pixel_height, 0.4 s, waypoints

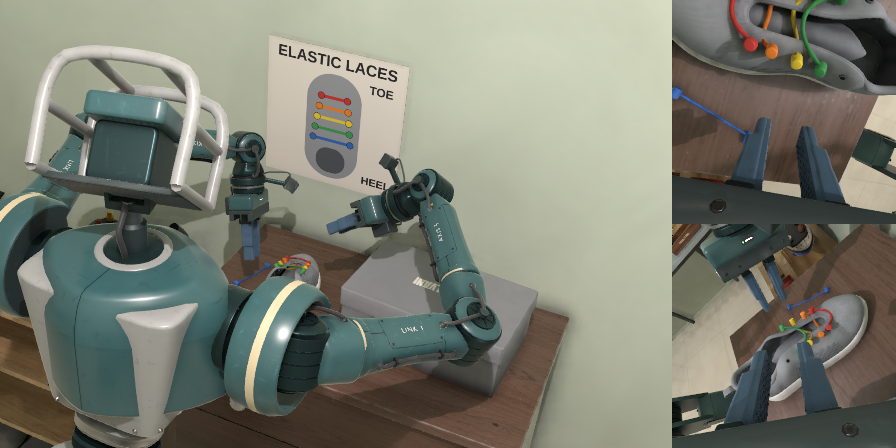R 66 913 1404, -74 61 30, 60 38 71, 24. L -100 1021 1461, 10 92 -38, -25 -35 -91, 24. Base. Camera 1113, 4 54 84, 100 -7 0

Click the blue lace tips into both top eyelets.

R353208248552510505500 L240256072538547500500 B500500500
